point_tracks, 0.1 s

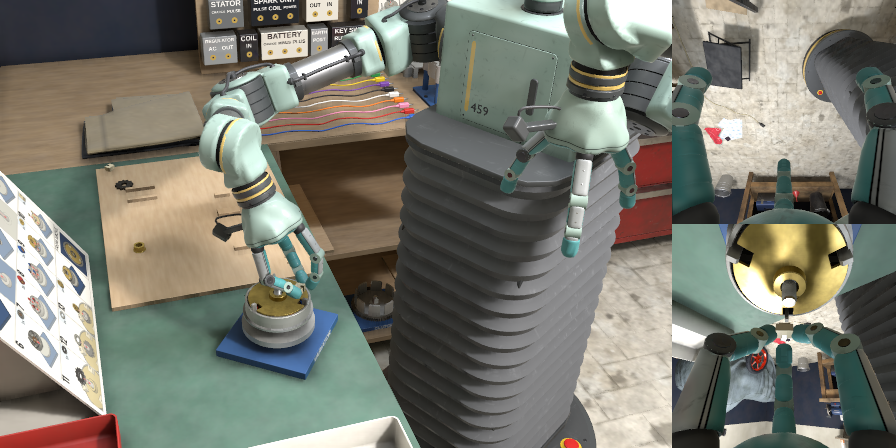R -50 89 1140, 41 84 35, 71 -54 46, 14, tips 0 -16 147, 15 9 147, -10 6 144. L 278 -20 904, -2 84 54, -73 -38 57, 142, tips 0 82 147, 71 -41 147, -71 -41 147. Base. Camera 1601, 2 -84 -54
0: (266.6, 214.9, 1.098)
1: (293.7, 288.8, 1.132)
2: (310.1, 275.8, 1.148)
3: (0.000, -0.016, 0.147)
4: (0.015, 0.009, 0.147)
5: (-0.010, 0.006, 0.144)
10: (587.5, 114.5, 0.838)
11: (509.0, 182.6, 0.949)
12: (631.9, 233.1, 0.858)
13: (0.000, 0.082, 0.147)
14: (0.071, -0.041, 0.147)
15: (-0.071, -0.041, 0.147)
base: (0.000, 0.000, 0.000)

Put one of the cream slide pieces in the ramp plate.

0: (266.6, 214.8, 1.099)
1: (296.9, 286.0, 1.136)
2: (306.7, 278.3, 1.146)
3: (0.000, -0.013, 0.145)
4: (0.011, 0.005, 0.145)
5: (-0.010, 0.006, 0.145)
10: (587.7, 114.7, 0.838)
11: (509.1, 182.8, 0.949)
12: (632.1, 233.3, 0.858)
